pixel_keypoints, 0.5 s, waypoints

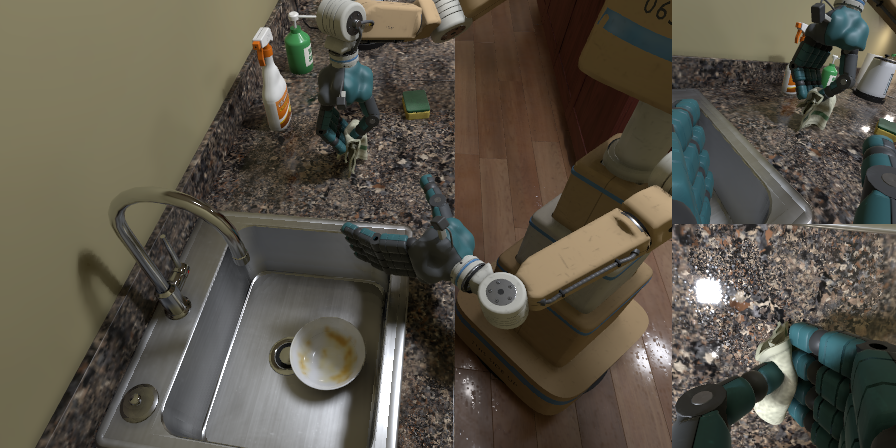R 31 -212 1040, 8 68 73, -99 -2 13, 3, tips 0 -14 177, 43 16 183, 14 16 183, -14 16 183, -43 16 183. L 114 -18 865, -56 -53 64, 76 -63 15, 156, tips 0 97 180, 43 -93 183, 14 -93 183, -14 -93 183, -43 -93 183. Camera 1650, -8 -64 -77

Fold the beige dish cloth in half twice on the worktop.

R494302515505370512498370511t500512495i500494498m500494498r500494498l500494498 L600536500591443500523526500
